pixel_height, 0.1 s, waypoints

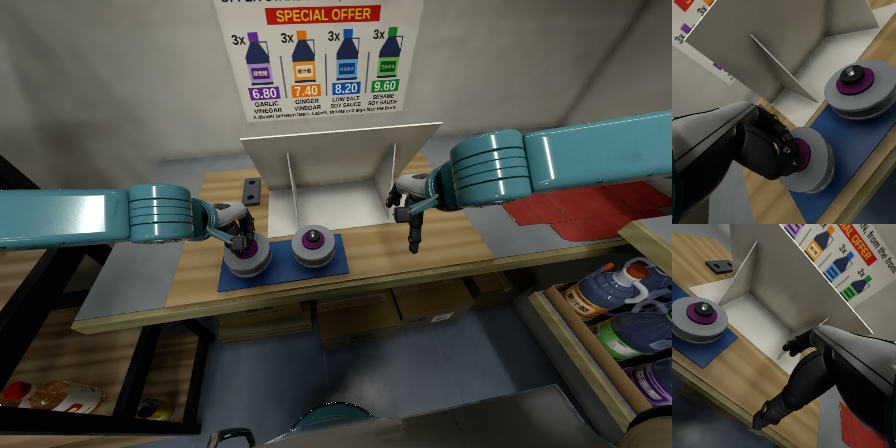R 129 353 312, 0 100 0, -16 0 99, 96, tips 15 -12 123, 24 105 125, 6 106 125. L -199 420 314, 0 100 -1, -6 -1 -100, 24, tips 16 -27 124, 24 -66 125, 6 -66 125. Base. Camera 526, 0 75 66, 100 0 0

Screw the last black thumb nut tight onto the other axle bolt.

R402222173500501500500t500500501i500500500m501499501 L242241106500547499486t501485496i499507498m500507497 B500500500
